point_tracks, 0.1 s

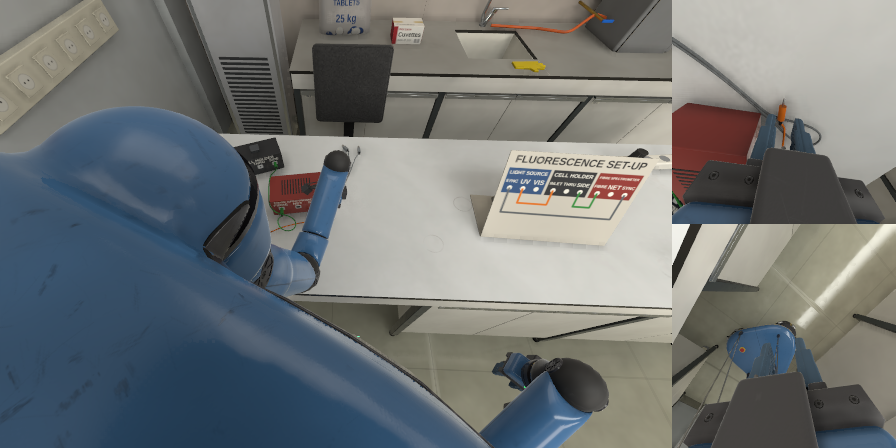R 414 368 619, 8 47 88, 75 56 -36, 31. L -24 -51 909, -13 54 83, 10 84 -53, 24. Base. Head 42 58. Camera 794, 0 -53 -85
0: (536.1, 378.1, 0.513)
1: (495.4, 366.6, 0.628)
2: (516.1, 382.7, 0.610)
10: (332.2, 186.8, 0.809)
11: (328.7, 213.9, 0.897)
12: (327.7, 203.9, 0.920)
base: (0.000, 0.000, 0.000)
head: (0.732, 1.007)

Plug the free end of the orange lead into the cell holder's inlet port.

0: (536.2, 378.1, 0.513)
1: (495.5, 366.6, 0.628)
2: (516.1, 382.8, 0.610)
10: (333.5, 188.9, 0.823)
11: (328.6, 215.8, 0.910)
12: (327.3, 205.3, 0.934)
